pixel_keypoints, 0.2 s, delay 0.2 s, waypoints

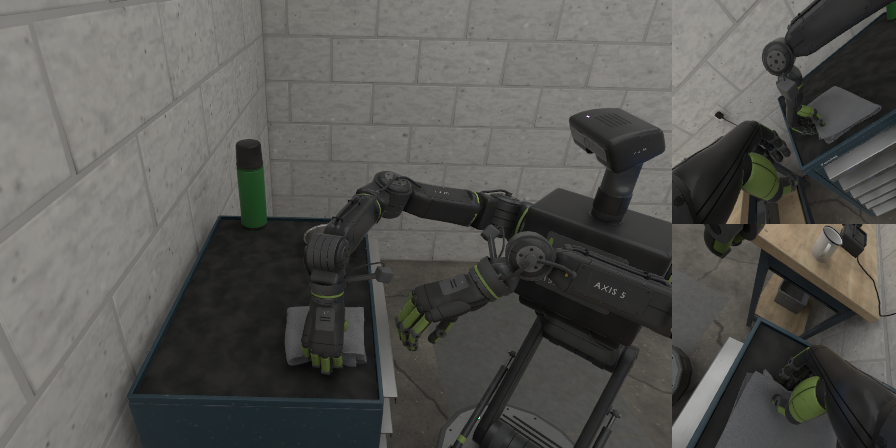R 3 258 870, 10 65 76, -16 76 -63, 13, tips 16 32 124, 21 59 125, 4 61 125, -12 56 122, -28 58 109. L 145 188 751, -19 85 48, 98 17 9, 26, tips 15 -26 124, 21 -67 125, 4 -68 126, -13 -68 122, -28 -70 109. Camera 673, 2 -87 -49

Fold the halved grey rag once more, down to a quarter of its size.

R495640511502681503499707495t500499500i500499499m500500500r500501500l500499500 L606579500598666500570660499t500501501i500499500m500499500r500501500l500500500
